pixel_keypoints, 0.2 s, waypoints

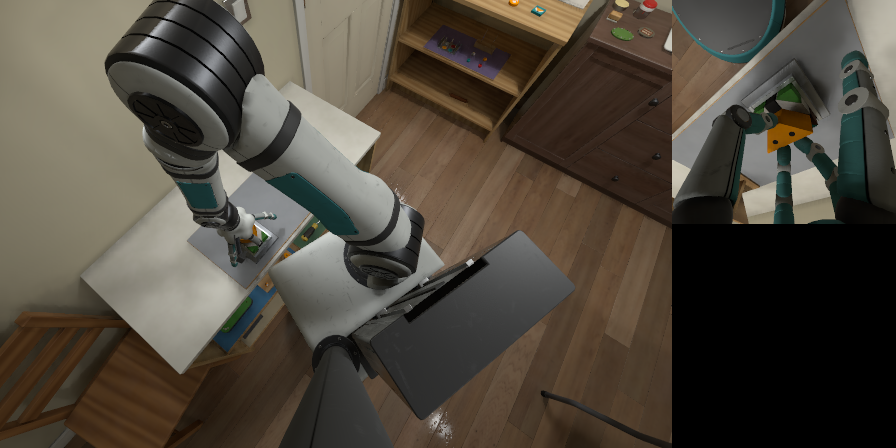R -277 30 846, 1 25 97, -80 -58 16, 29, tips 0 -26 146, 96 -32 142, 12 17 146, -12 17 146, -89 -29 145. Camera 895, 0 -36 -93

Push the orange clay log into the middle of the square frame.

R396496507416517505408508504t500510496i500500500m498492497r502492497l500500500
